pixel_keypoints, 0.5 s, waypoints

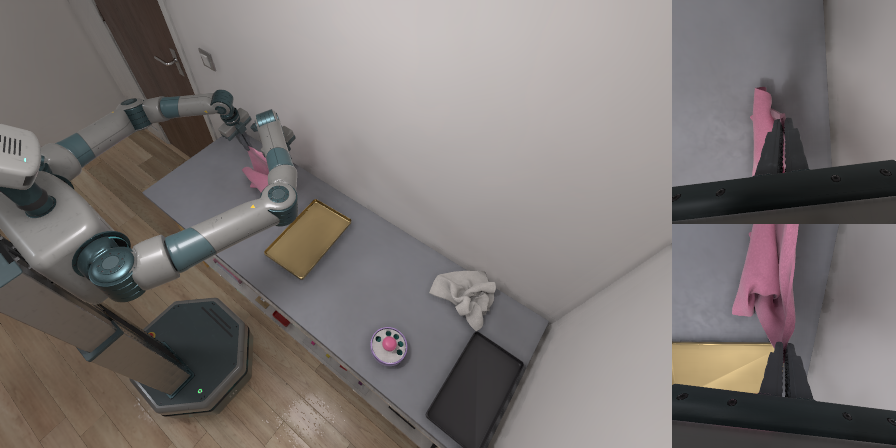R -187 -233 1418, 15 41 90, 62 -75 23, 5. L -380 -334 1537, 14 43 89, 61 -74 26, 5. Base. Camera 1283, -1 -56 -83

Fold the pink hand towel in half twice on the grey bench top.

R444352437454382445456377443 L396317433410344439409348442 B500500500
